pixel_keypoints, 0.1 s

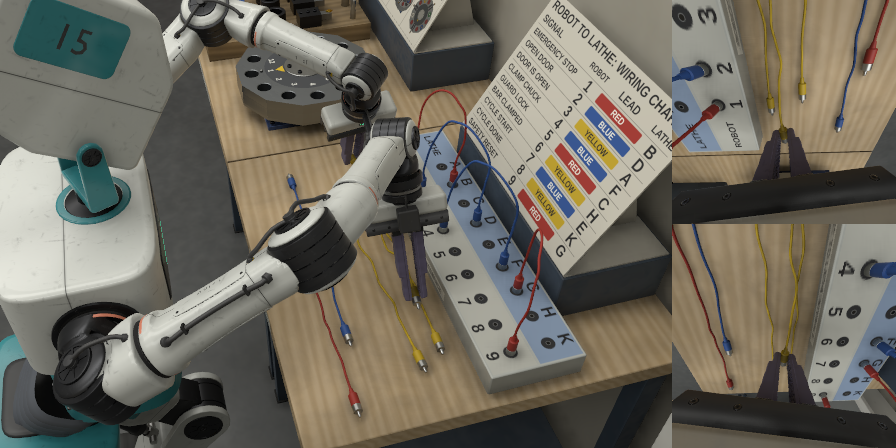R 128 107 1196, 16 91 39, 98 -19 4, 13. L 32 -136 1449, -6 42 91, -94 29 -20, 14. Base. Camera 973, 0 -72 -69

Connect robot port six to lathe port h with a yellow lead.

R569500476573597488585594485 L519341484513402482523397481
